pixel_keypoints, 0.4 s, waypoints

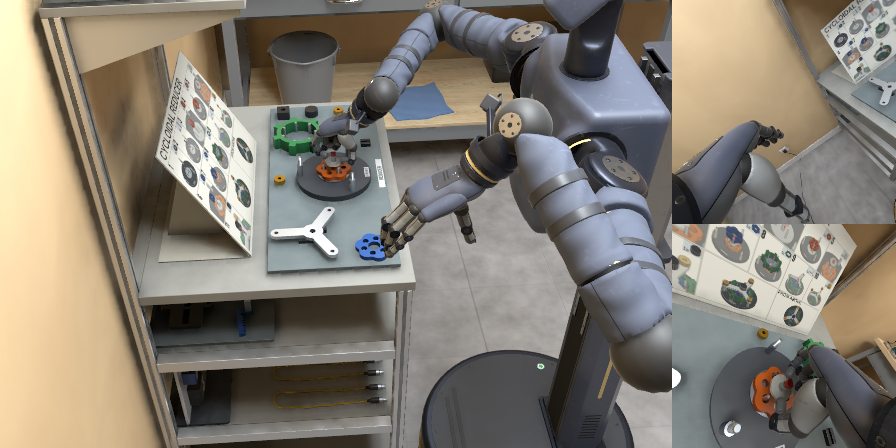R -4 -142 1705, 1 75 66, -89 -29 34, 19, tips 17 23 107, 17 69 108, 6 45 65, -10 43 57, -22 42 52. L 135 20 1083, 2 76 65, 100 -3 1, 96, tips 15 12 123, 21 -106 124, 4 -106 125, -13 -107 122, -28 -104 102. Base. Camera 1053, -2 -76 -65

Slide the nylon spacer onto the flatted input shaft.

R497349507504418507492412506t498501499i501496498m500500500r500500500l500500500 L597419500 B500500500
